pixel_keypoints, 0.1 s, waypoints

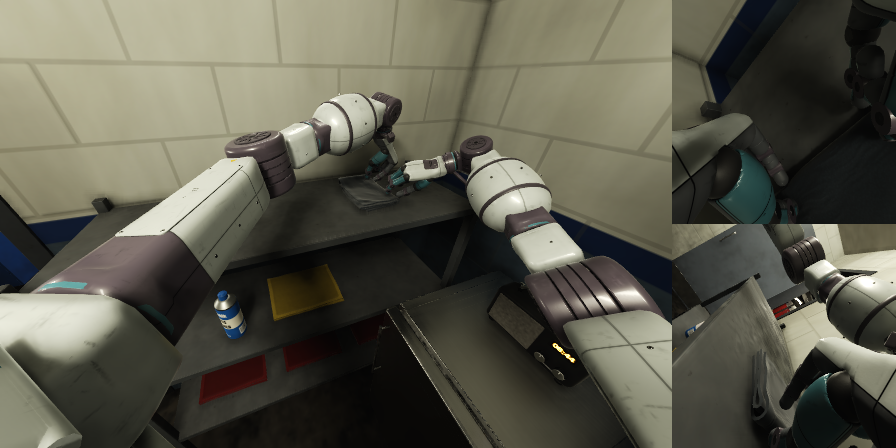R 203 -111 767, -45 41 79, -89 -18 -41, 13, tips 21 35 153, 23 82 155, 9 55 93. L 139 -185 877, -49 64 59, -81 -9 -58, 6, tips 22 -41 152, 23 -81 154, 8 -54 89. Head 25 33. Camera 1563, 0 -84 -54

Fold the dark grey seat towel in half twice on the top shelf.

R584419500563452504553448499t501499500i500500500m500500500 L554390500533428504536429496t499499499i499500500m500500496 E499500
